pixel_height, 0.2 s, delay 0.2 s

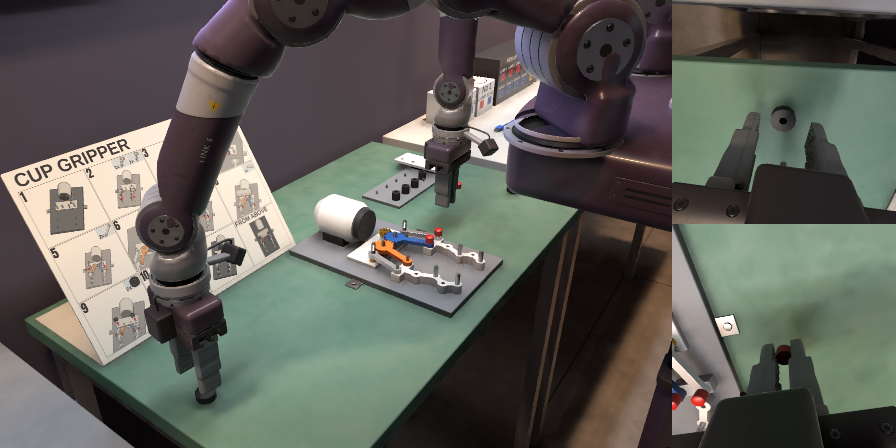R 206 511 1058, -1 100 0, 61 0 79, 14. L -191 517 577, 1 100 0, -70 0 71, 44. Base. Camera 571, -1 47 88, 100 2 0

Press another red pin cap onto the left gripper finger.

R429211077500500500486 L197370054500500500501 B500500500
